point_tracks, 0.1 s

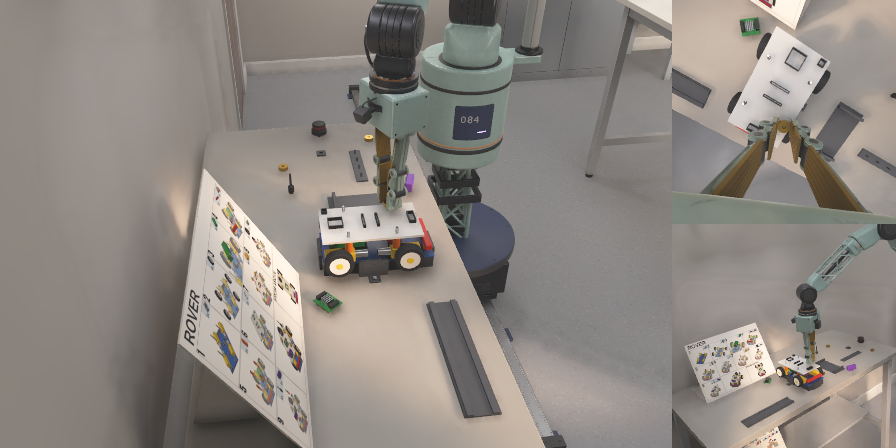R 110 -60 1243, 2 81 58, -48 -50 72, 23. Base. Camera 798, -3 -81 -58
0: (390.5, 142.0, 1.173)
1: (394.2, 199.0, 1.227)
2: (382.9, 189.1, 1.258)
base: (0.000, 0.000, 0.000)

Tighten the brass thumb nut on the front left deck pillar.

0: (390.1, 142.2, 1.174)
1: (390.0, 198.2, 1.231)
2: (387.0, 190.3, 1.256)
